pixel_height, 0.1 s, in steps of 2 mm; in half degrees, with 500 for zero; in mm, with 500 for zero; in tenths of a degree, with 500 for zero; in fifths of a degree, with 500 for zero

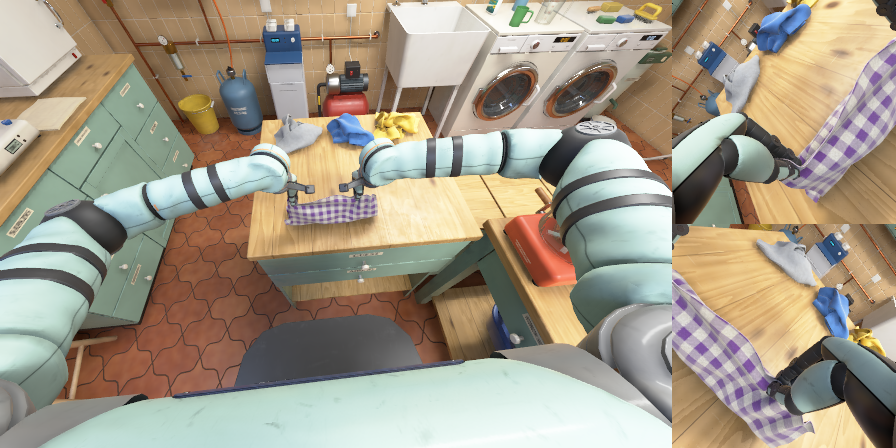R 66 499 400, 2 99 -16, -18 16 97, 0, tips 17 38 102, 17 46 106, 4 37 102. L -116 497 383, 1 99 -16, 1 -16 -99, 0, tips 11 -36 105, 19 -41 105, 3 -41 107. Base. Head -6 54. Camera 1422, 1 85 53, 100 -1 0

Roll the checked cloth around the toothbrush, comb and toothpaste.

R357192460491502498500t498514493i500482492m500500500 L292196461491497500500t504475489i497516493m502511494 B500500500
